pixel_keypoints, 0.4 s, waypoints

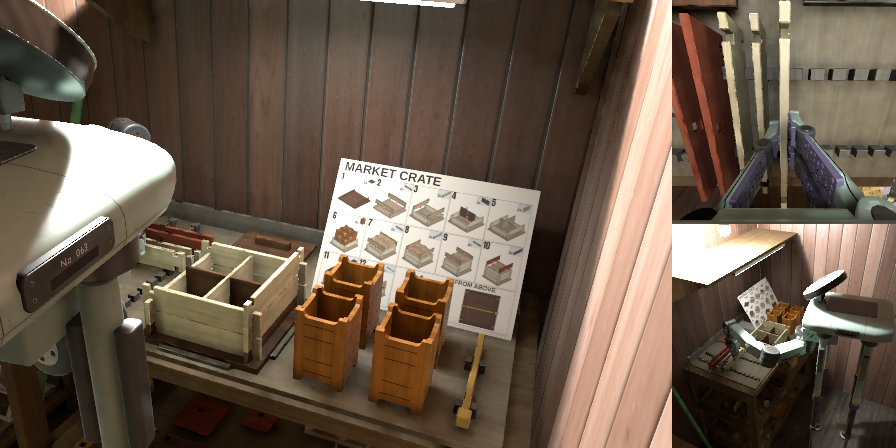R -435 47 1267, -5 91 41, -34 37 -87, 8. Base. Camera 663, 6 -91 -41

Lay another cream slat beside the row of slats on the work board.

R299462503306534500301539506 B500500500
